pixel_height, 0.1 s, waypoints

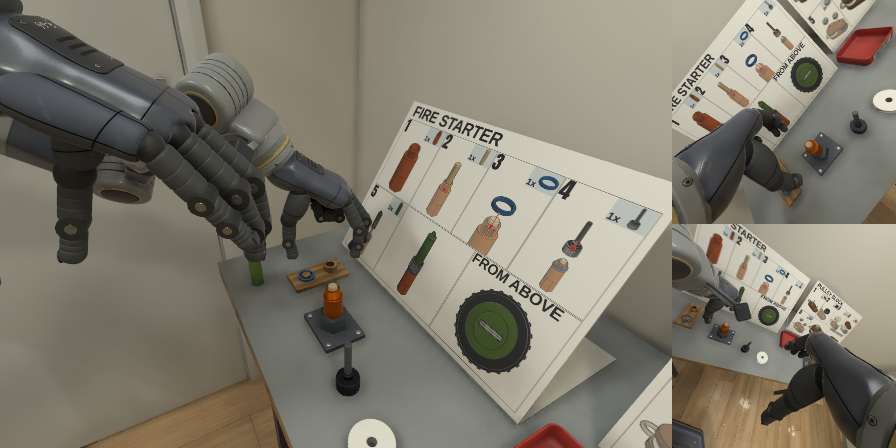R -119 138 215, 0 100 0, 98 0 20, 96, tips 15 -12 123, 21 106 124, 4 106 125, -13 107 122, -28 104 102. L -20 293 425, 0 100 0, -99 0 -12, 70, tips 15 -4 124, 24 -89 125, 6 -89 125, -10 -40 66, -21 -39 59. Camera 421, -1 51 86, 100 1 0

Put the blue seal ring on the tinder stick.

R165235283500500500500 L311229130500503500501t500500500i500500500m500500500r500500500l500500500
